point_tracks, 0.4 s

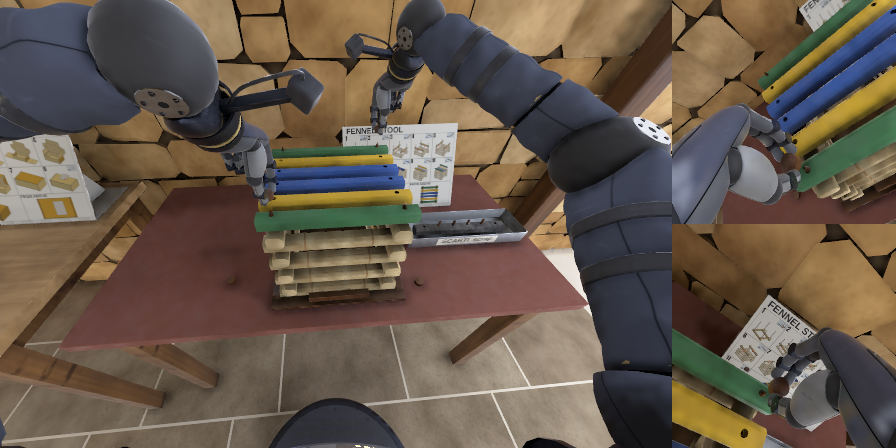R 109 -246 564, 0 71 71, -8 -71 70, 16, tips 15 30 124, 24 61 126, 6 61 125, -10 43 56, -22 42 51. L -119 -55 375, 0 70 71, 8 71 -70, 16, tips 15 -30 124, 24 -61 125, 6 -61 125, -10 -43 56, -22 -42 51. Base. Head -1 45. Camera 569, 0 -71 -71
0: (386.0, 68.4, 0.479)
1: (379.7, 128.2, 0.552)
2: (376.7, 122.5, 0.577)
3: (0.015, 0.030, 0.124)
4: (0.024, 0.061, 0.126)
5: (0.006, 0.061, 0.125)
6: (-0.010, 0.043, 0.056)
7: (-0.022, 0.042, 0.051)
10: (242.8, 114.9, 0.290)
11: (262.1, 196.8, 0.362)
12: (265.3, 183.7, 0.387)
13: (0.015, -0.030, 0.124)
14: (0.024, -0.061, 0.125)
15: (0.006, -0.061, 0.125)
16: (-0.010, -0.043, 0.056)
17: (-0.022, -0.042, 0.051)
base: (0.000, 0.000, 0.000)
head: (-0.016, 0.786)

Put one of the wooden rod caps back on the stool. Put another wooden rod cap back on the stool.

0: (385.4, 73.5, 0.486)
1: (378.6, 130.7, 0.564)
2: (376.8, 127.3, 0.578)
3: (0.016, 0.043, 0.120)
4: (0.023, 0.054, 0.123)
5: (0.006, 0.054, 0.122)
7: (-0.021, 0.042, 0.051)
10: (244.8, 122.4, 0.295)
11: (264.0, 198.6, 0.373)
12: (265.8, 190.9, 0.388)
13: (0.016, -0.044, 0.120)
14: (0.023, -0.053, 0.123)
15: (0.006, -0.055, 0.122)
17: (-0.021, -0.042, 0.051)
